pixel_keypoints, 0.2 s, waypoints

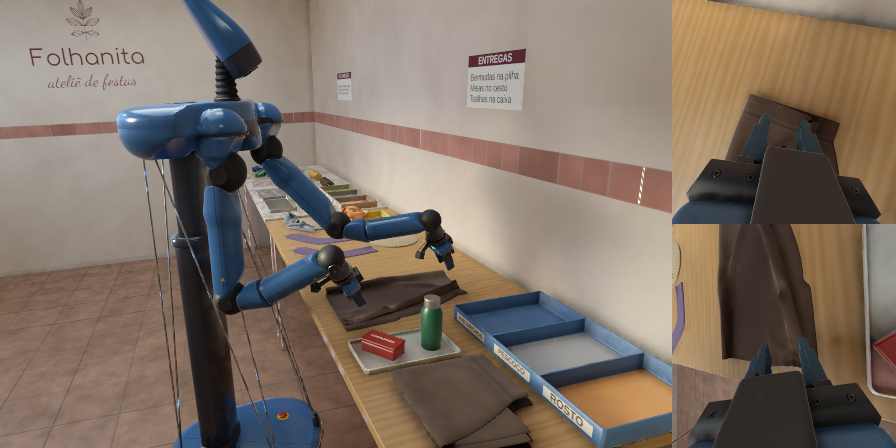R 66 221 1455, 35 57 74, 41 62 -67, 40. L 398 139 1723, 38 67 63, 43 47 -77, 40. Base. Camera 720, -4 -96 -28

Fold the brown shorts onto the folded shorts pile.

R507578500 L600524500 B504480563
